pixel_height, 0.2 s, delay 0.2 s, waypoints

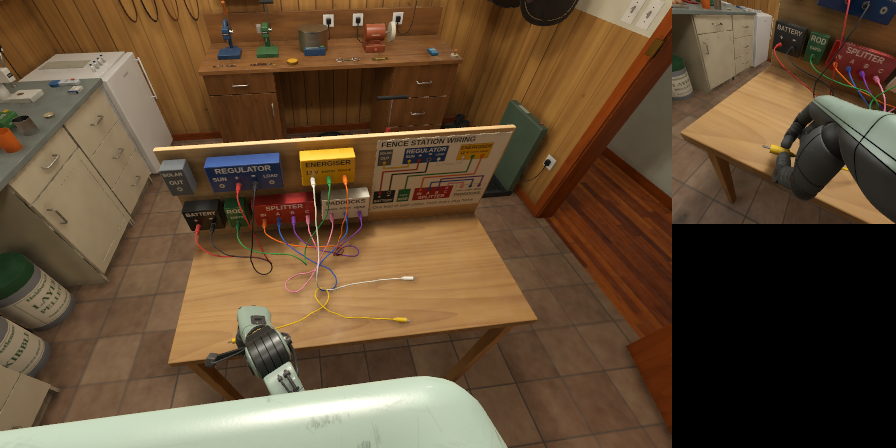R -249 791 301, -36 93 -6, -16 0 99, 0, tips 22 42 129, 25 67 131, 8 54 76, -14 52 68. Base. Head 83 48. Camera 847, 0 74 67, 100 0 0

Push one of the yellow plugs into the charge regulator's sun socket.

R231342059504501506501t501508497i501493497m500500501r500500500 B500500500
